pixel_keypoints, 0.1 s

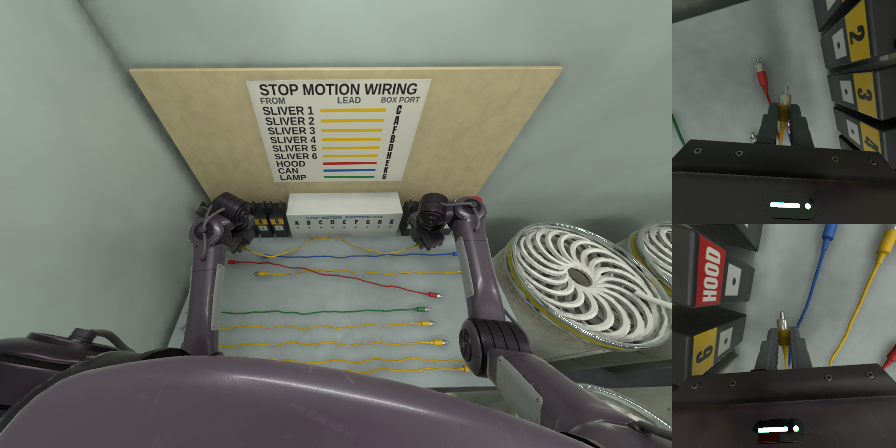R 282 63 746, 18 48 86, 35 78 -51, 13. L -302 70 710, -25 51 83, 33 -76 56, 13. Base. Head 10 52. Camera 680, 0 -61 -79

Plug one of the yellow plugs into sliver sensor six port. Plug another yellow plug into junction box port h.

R590502493581524491585530500 L406504479412527480409534491 B500500500
